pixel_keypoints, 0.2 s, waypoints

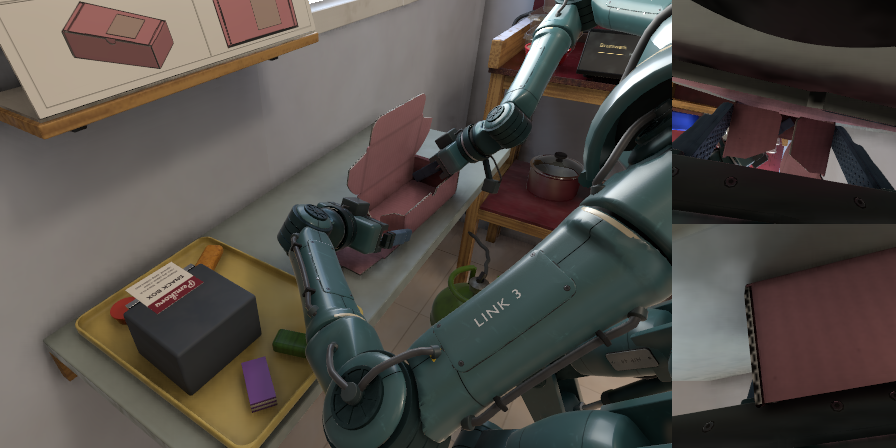R 178 -105 931, -56 31 77, -62 46 -64, 10. L 74 0 789, 56 -5 82, -78 -35 51, 101. Base. Camera 475, -2 -82 -58

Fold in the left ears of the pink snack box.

R629395508586426504581431511 L503504502515482500568516503 B500500500
